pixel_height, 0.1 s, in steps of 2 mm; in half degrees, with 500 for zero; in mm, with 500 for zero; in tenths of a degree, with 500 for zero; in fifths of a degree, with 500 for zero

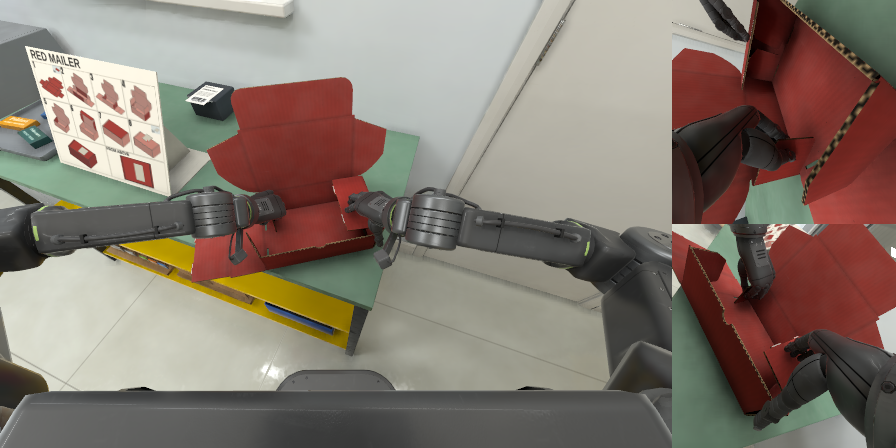R 59 433 307, -3 98 22, -62 -19 76, 81, tips 13 -12 103, 18 89 104, 3 90 105, -11 90 102, -24 88 86. L -157 478 359, -28 86 44, -87 -3 -49, 0, tips 12 -34 104, 18 -43 106, 3 -43 105, -10 -42 102, -22 -40 91. Base. Head 0 54. Camera 1282, 0 81 58, 100 0 0

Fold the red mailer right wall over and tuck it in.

R366220428491487490500t500500500i500499501m500500500r500500500l501500500 L269217402500500500501t502467480i497524485m501506497r500501500l502503499 B500500500 E500500
